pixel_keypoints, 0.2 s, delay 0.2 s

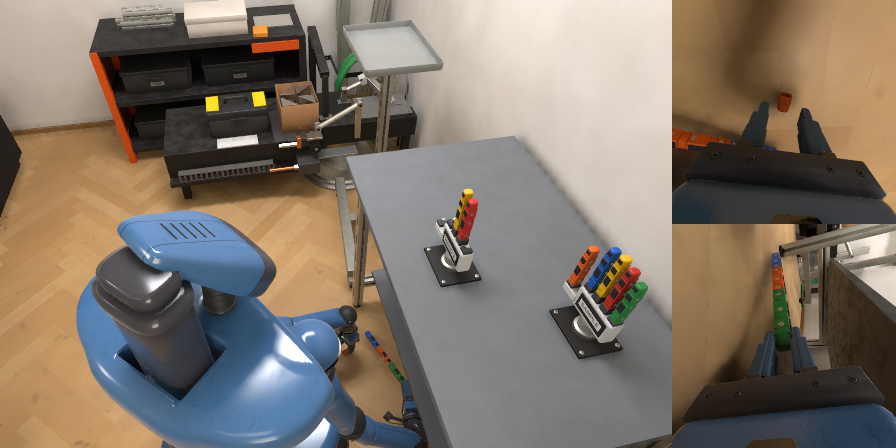R 260 606 1783, -4 -57 82, -1 -82 -57, 22. L 42 488 1910, 1 68 73, -68 -53 50, 42. Base. Camera 1770, 1 -70 -72

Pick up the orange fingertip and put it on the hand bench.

R574783500568742496569738503 L509664513504680513514695512
